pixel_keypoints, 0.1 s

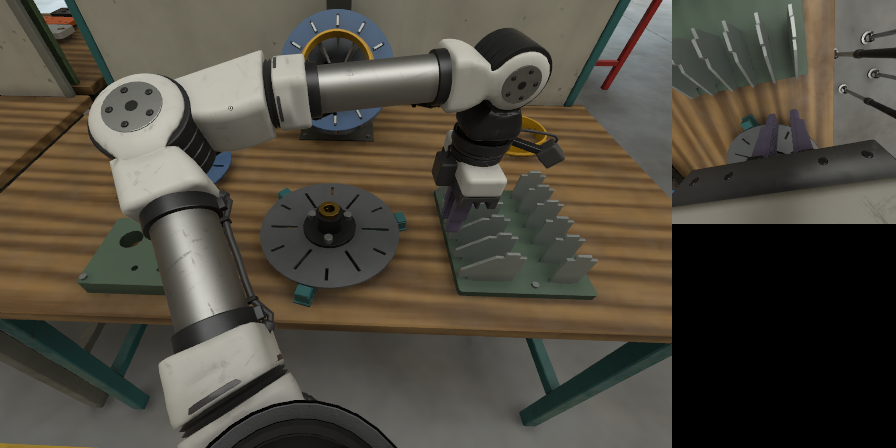R 178 -9 511, 0 68 73, 1 73 -68, 18. Base. Camera 501, 0 -68 -73

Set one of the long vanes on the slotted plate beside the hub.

R678405472644489478650516477 B500500500
